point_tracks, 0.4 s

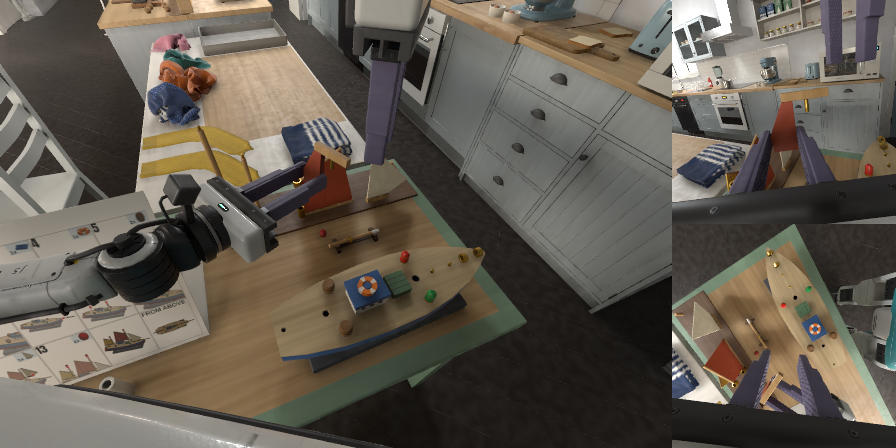R 55 -104 351, 0 63 77, -31 73 -60, 40. L -44 -77 454, 67 -48 56, 74 53 -42, 36. Base. Head 9 51. Camera 572, 0 -63 -77
0: (394.5, 29.7, 0.258)
1: (383.5, 128.4, 0.369)
2: (373.1, 155.0, 0.333)
10: (246.1, 209.1, 0.386)
11: (320.7, 183.8, 0.442)
12: (296.8, 168.2, 0.466)
base: (0.000, 0.000, 0.000)
head: (0.164, 0.885)

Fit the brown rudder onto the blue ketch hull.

0: (361.5, 20.2, 0.260)
1: (366.1, 122.0, 0.369)
2: (341.9, 144.8, 0.338)
10: (261.5, 232.7, 0.398)
11: (330.3, 196.3, 0.445)
12: (306.9, 181.7, 0.467)
